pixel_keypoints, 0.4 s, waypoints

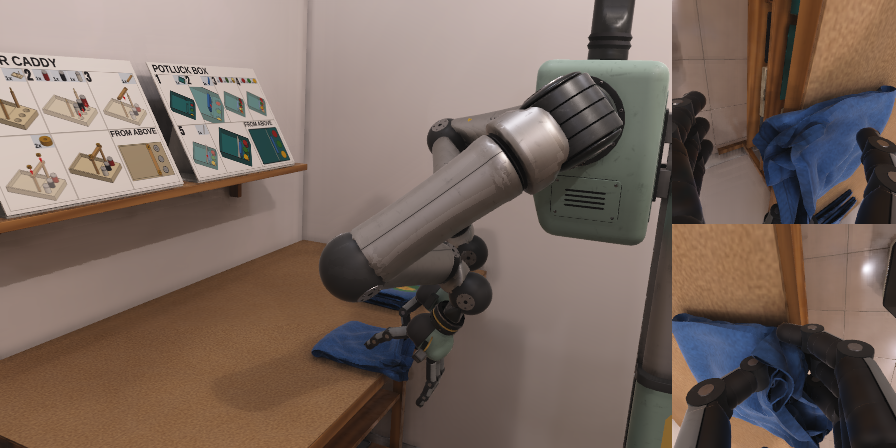R 166 249 1345, -46 81 35, 74 57 -36, 4, tips 0 -10 143, 23 4 144, 0 12 146, -23 7 144. L 125 287 1219, -50 70 52, -73 -66 19, 126, tips 0 73 145, 23 -71 146, 0 -72 146, -23 -71 146. Base. Camera 1363, 4 -97 -22

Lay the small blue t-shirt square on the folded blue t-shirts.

R605602505574662503580669505t500510495i500500500m500491497r500497499 L598658506536674505590751505t500500500i500499500m500500500r500499500
